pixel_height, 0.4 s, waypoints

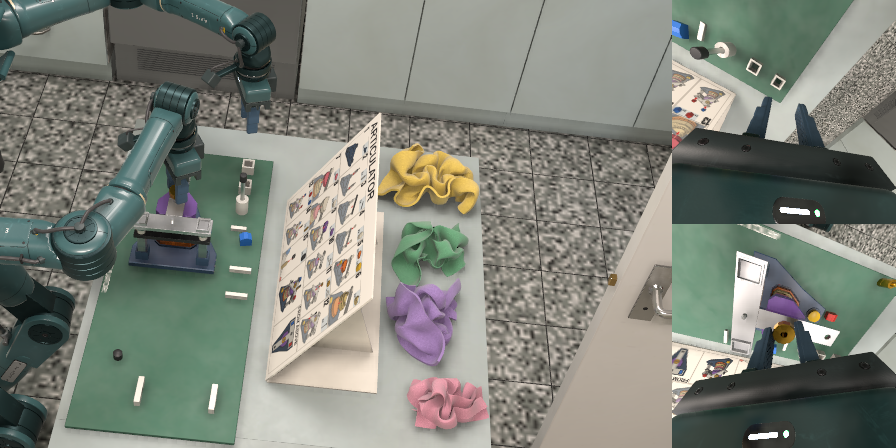R -143 1398 1293, 0 100 0, -45 -1 89, 29. L -26 1406 1497, 0 100 0, -29 0 96, 34. Base. Camera 1543, 8 75 66, 99 -10 0

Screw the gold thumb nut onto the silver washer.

R176190142500500500471 L248119136500501500500 B500500500
